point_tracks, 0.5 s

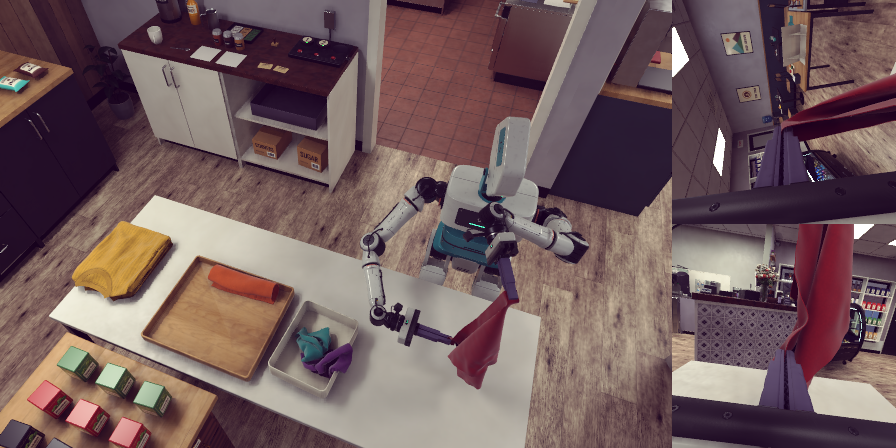R 394 409 1640, 93 28 -24, -37 72 -59, 2. L 485 198 1284, 6 88 -47, -1 47 88, 2. Base. Camera 1721, -1 -64 -77
0: (413.7, 327.5, 1.668)
1: (447.4, 336.2, 1.646)
2: (445.9, 341.7, 1.633)
10: (501.2, 255.1, 1.339)
11: (509.5, 296.2, 1.293)
12: (512.2, 293.5, 1.274)
base: (0.000, 0.000, 0.000)

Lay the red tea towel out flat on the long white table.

0: (412.2, 326.4, 1.668)
1: (446.0, 334.6, 1.647)
2: (444.4, 340.7, 1.633)
10: (501.2, 255.1, 1.339)
11: (509.7, 296.1, 1.292)
12: (512.2, 293.7, 1.275)
